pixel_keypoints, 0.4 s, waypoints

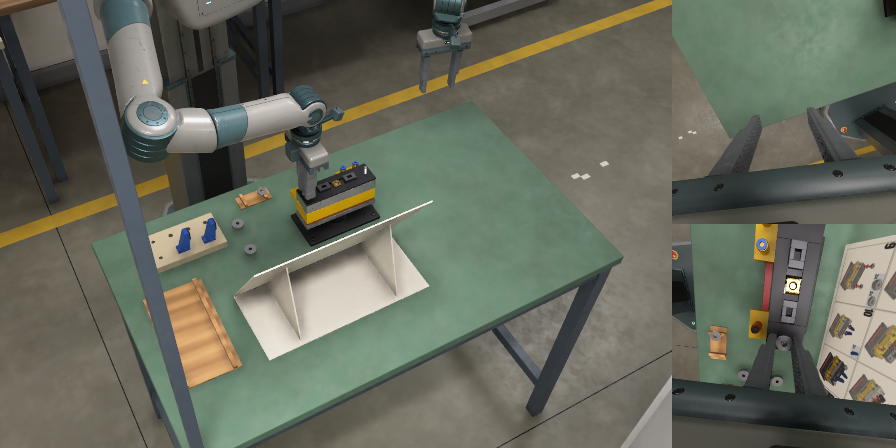R -69 -82 1837, -2 64 77, 47 68 -56, 23. L 263 -364 2030, -2 64 77, -96 21 -20, 68. Base. Camera 1506, 2 -64 -77

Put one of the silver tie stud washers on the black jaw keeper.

R470396504468446500472454507 L605235500584295500615286500 B500500500
